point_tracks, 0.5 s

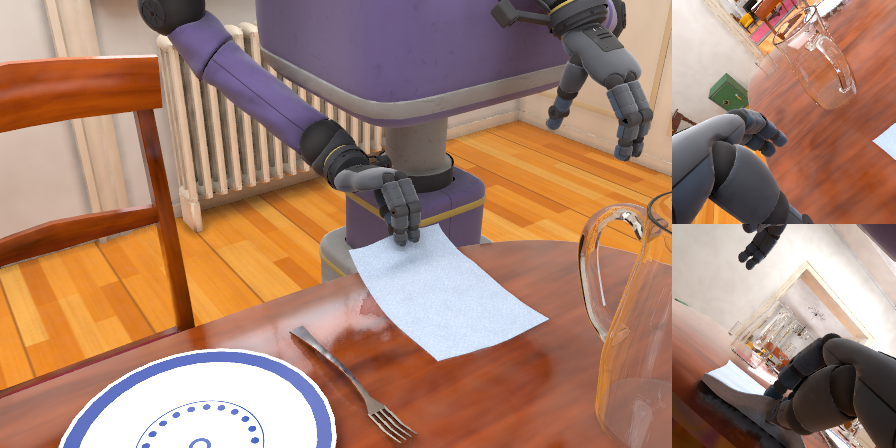R 87 11 838, 33 92 -21, 31 -32 -90, 0, tips 16 32 107, 26 43 108, 7 43 108. L 289 -104 750, 2 88 48, -54 -40 74, 83, tips 17 11 104, 26 -92 107, 7 -92 107. Camera 452, -2 -88 -48
0: (370.5, 147.4, 0.864)
1: (399.9, 234.3, 0.847)
2: (406.3, 229.5, 0.829)
3: (0.016, 0.032, 0.107)
4: (0.026, 0.043, 0.108)
5: (0.007, 0.043, 0.108)
10: (608.0, 23.5, 0.692)
11: (553.5, 118.7, 0.788)
12: (628.6, 145.2, 0.712)
13: (0.017, 0.011, 0.104)
14: (0.026, -0.092, 0.107)
15: (0.007, -0.092, 0.107)

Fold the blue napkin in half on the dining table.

0: (382.4, 141.4, 0.830)
1: (409.3, 233.4, 0.823)
2: (416.6, 229.7, 0.805)
3: (0.017, 0.039, 0.105)
4: (0.026, 0.038, 0.106)
5: (0.007, 0.039, 0.106)
10: (608.1, 23.6, 0.692)
11: (553.6, 118.9, 0.787)
12: (628.7, 145.3, 0.711)
